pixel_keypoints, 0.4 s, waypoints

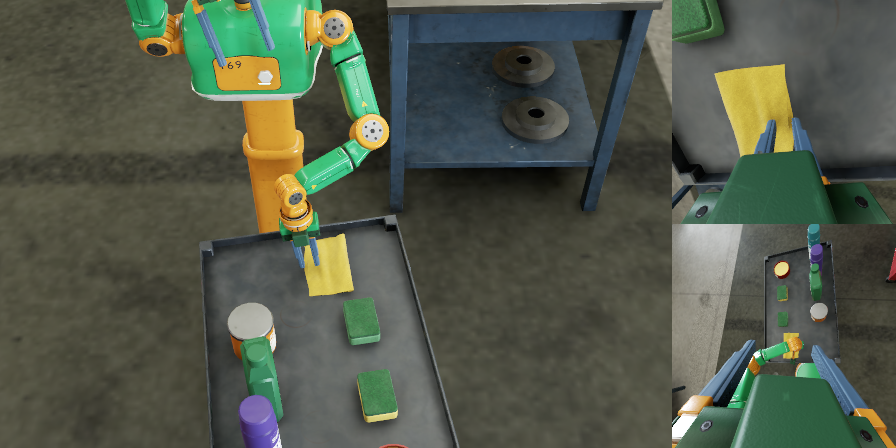R -158 -300 1434, 33 87 36, -94 26 23, 80. L -60 82 1839, 14 65 74, -99 15 6, 22. Camera 2271, -4 -67 -74

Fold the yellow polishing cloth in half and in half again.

R383144500 L461486483461543484479536485
